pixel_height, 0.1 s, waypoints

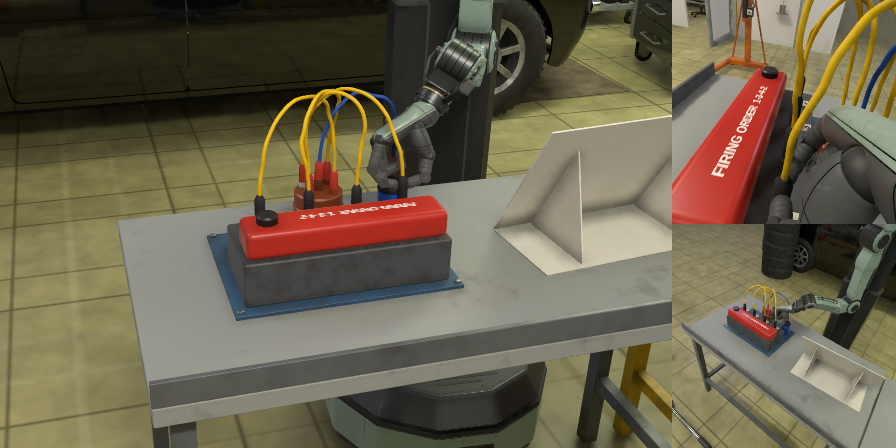R 128 705 1502, 6 90 -43, -99 0 -14, 5, tips 23 38 129, 25 70 130, 8 54 75, -13 52 68. Base. Camera 843, 1 46 89, 100 -2 0

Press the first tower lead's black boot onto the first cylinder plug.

R400192130500500500495t501517492i503486493m500500500r500500500 B500500500
